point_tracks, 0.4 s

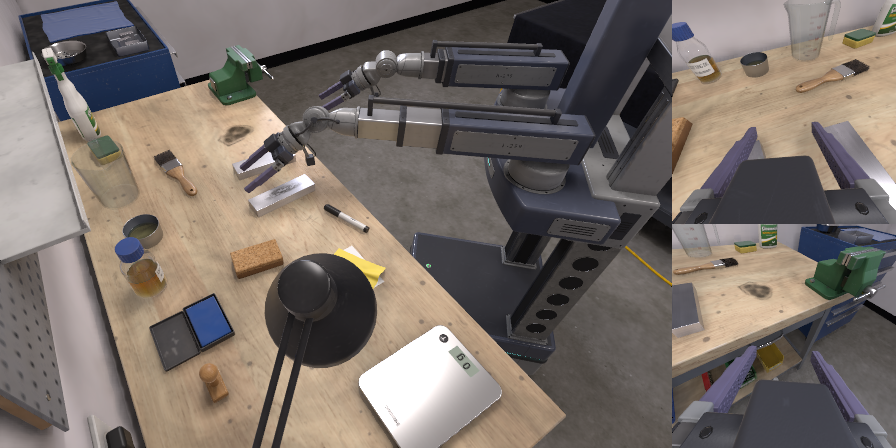R -46 -390 1294, -82 34 47, 7 -74 67, 80. L -233 -124 1054, -78 56 27, -29 -71 65, 80. Camera 762, 0 -67 -74
0: (351.9, 83.4, 1.237)
1: (319.3, 110.7, 1.260)
2: (322.3, 94.0, 1.327)
10: (280.2, 147.9, 1.021)
11: (243.7, 164.3, 1.086)
12: (249.1, 188.3, 1.022)

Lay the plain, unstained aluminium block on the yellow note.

0: (351.9, 83.4, 1.238)
1: (319.3, 110.7, 1.260)
2: (322.2, 93.9, 1.327)
10: (287.4, 122.5, 1.098)
11: (251.5, 143.3, 1.151)
12: (263.5, 163.3, 1.091)
